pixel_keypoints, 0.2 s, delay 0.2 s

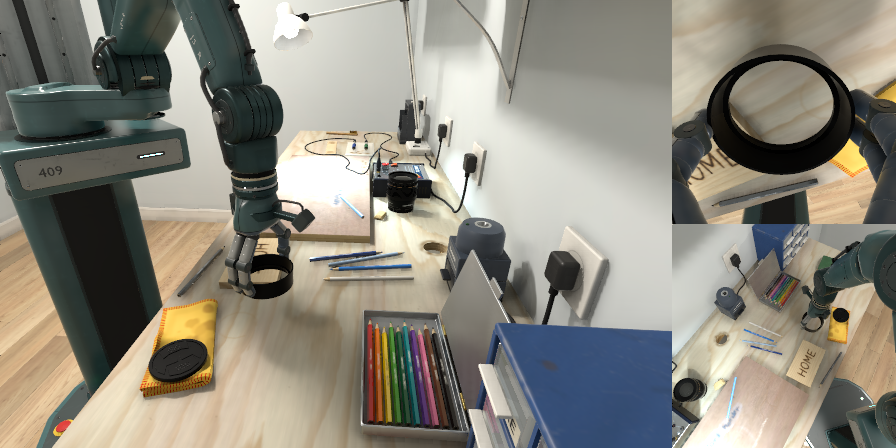R -106 70 553, 1 90 43, -48 38 -79, 77, tips 0 -49 122, 10 43 123, -10 43 123. Camera 381, 0 -90 -43

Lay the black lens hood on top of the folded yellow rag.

R348470450387568442336607470t500508501i500493500m500492500
